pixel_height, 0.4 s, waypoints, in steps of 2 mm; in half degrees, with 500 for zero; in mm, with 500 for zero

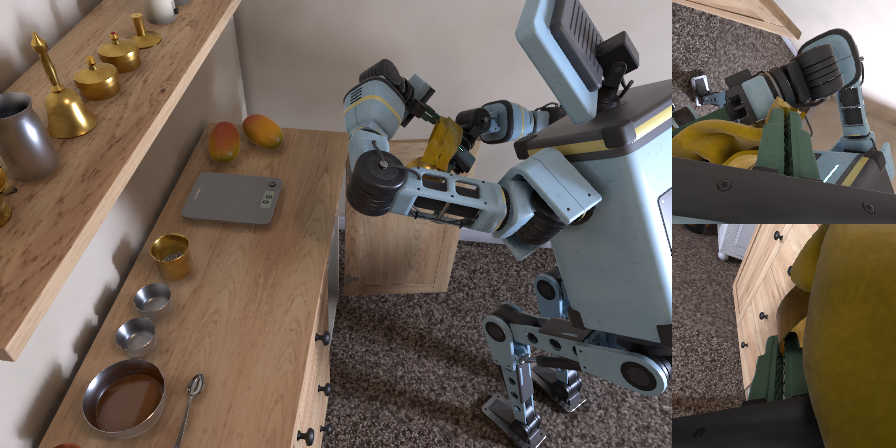R 251 880 1036, -54 35 -77, -72 -66 20, 4. L 239 745 1123, 69 67 29, 61 -75 26, 3. Camera 1687, 0 71 71, 100 0 0

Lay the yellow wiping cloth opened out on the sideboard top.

R434181403500500500496 L434112475500500500497
